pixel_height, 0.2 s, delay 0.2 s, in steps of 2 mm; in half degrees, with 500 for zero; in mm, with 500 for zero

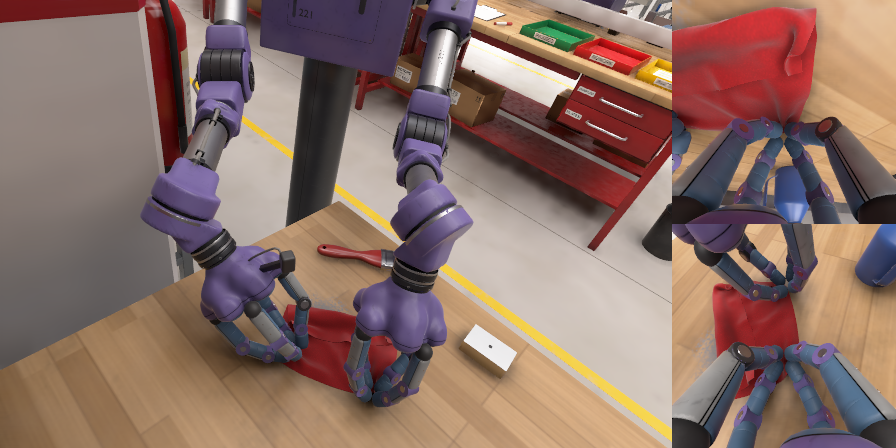R 22 584 373, 64 72 -28, -75 49 -45, 10, tips 0 -15 179, 15 0 179, 2 15 178, -14 -1 179. L 152 585 315, -10 93 -37, 86 27 44, 10, tips 0 15 178, 15 -1 178, 0 -15 179, -15 0 179. Camera 1506, 11 65 75, 99 -16 0

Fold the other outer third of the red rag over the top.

R289342459500500500490t500509500i491501500m498493501r508501501 L370385459500500500490t500494502i493501501m500509500r509500500
